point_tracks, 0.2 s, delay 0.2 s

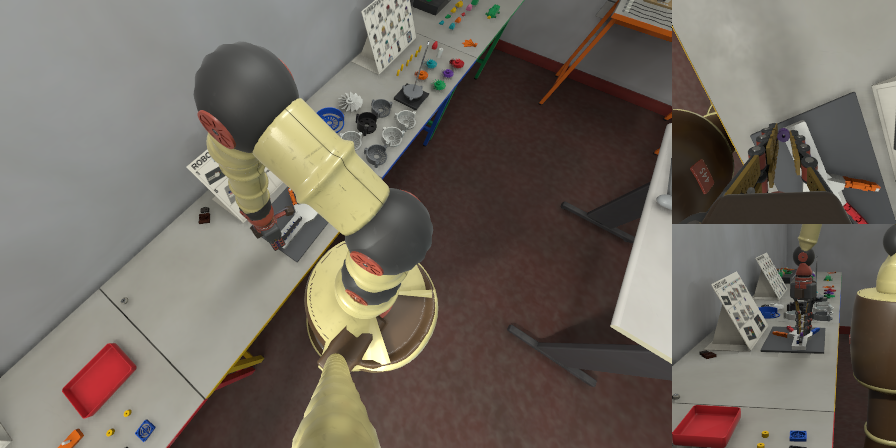R -215 65 926, -1 41 91, -56 -76 34, 19. Camera 971, 0 -41 -91
0: (268.1, 227.7, 0.817)
1: (278.3, 245.0, 0.920)
2: (273.2, 236.7, 0.933)

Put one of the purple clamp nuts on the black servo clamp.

0: (269.8, 222.8, 0.830)
1: (279.3, 237.6, 0.937)
2: (275.3, 234.4, 0.942)
